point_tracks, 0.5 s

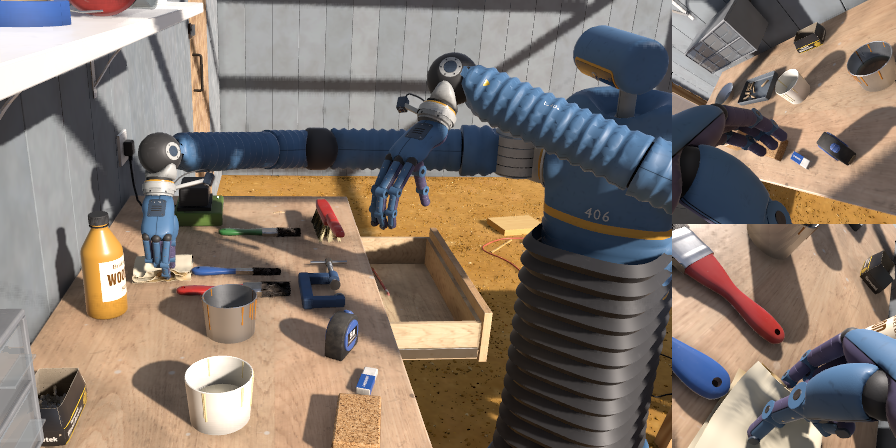R -346 90 1343, -4 86 51, 6 51 -86, 13, tips 16 21 145, 15 63 142, 6 34 77, -9 31 70. L 115 -25 1102, -3 94 35, 64 -25 73, 116, tips 15 27 139, 23 -111 142, 6 -111 142, -10 -112 137. Camera 742, 3 -94 -35
0: (162.6, 216.1, 1.282)
1: (169.3, 261.9, 1.357)
2: (166.7, 270.9, 1.329)
3: (0.016, 0.021, 0.145)
4: (0.015, 0.063, 0.142)
5: (0.006, 0.034, 0.077)
6: (-0.009, 0.031, 0.070)
10: (407.7, 139.1, 1.060)
11: (424.3, 199.6, 1.151)
12: (379.0, 218.2, 1.052)
13: (0.015, 0.027, 0.139)
14: (0.023, -0.111, 0.142)
15: (0.006, -0.111, 0.142)
16: (-0.010, -0.112, 0.137)

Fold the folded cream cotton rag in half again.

0: (163.1, 219.4, 1.284)
1: (169.5, 265.1, 1.358)
2: (167.2, 273.1, 1.334)
3: (0.015, 0.025, 0.145)
4: (0.015, 0.058, 0.141)
5: (0.007, 0.035, 0.080)
10: (407.7, 139.1, 1.060)
11: (424.4, 199.6, 1.151)
12: (379.1, 218.3, 1.052)
